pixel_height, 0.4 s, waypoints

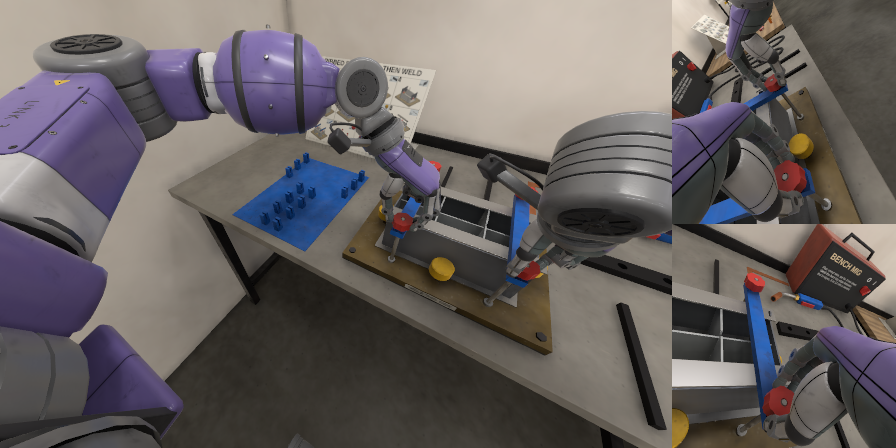R 288 291 199, 1 100 0, 91 -1 42, 27, tips 16 25 124, 24 66 125, 6 68 125, -10 42 56. L 122 291 298, 0 100 0, -94 0 35, 28, tips 15 -25 124, 24 -69 126, 6 -68 125, -10 -42 56. Base. Camera 436, 0 71 70, 100 0 0

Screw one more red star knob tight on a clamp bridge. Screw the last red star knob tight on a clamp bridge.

R526265145500596500485t499517495i499491497m500492497r500501500 L402218145500596500485t501485496i499511497m500508497r500500501 B500500500
